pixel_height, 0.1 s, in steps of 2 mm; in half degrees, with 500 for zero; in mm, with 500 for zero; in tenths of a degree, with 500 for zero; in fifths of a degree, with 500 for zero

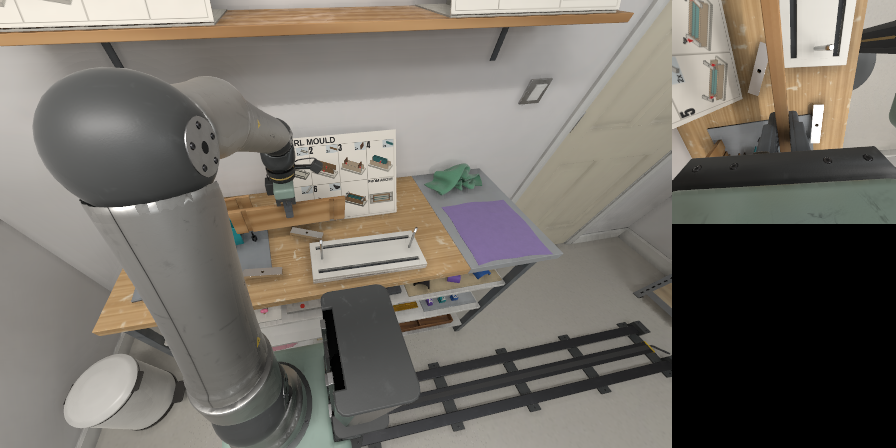R -132 480 481, 0 100 0, 20 0 -98, 12. Base. Head -100 48. Camera 1526, 0 74 67, 100 0 0

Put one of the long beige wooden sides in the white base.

R303210522500501500488
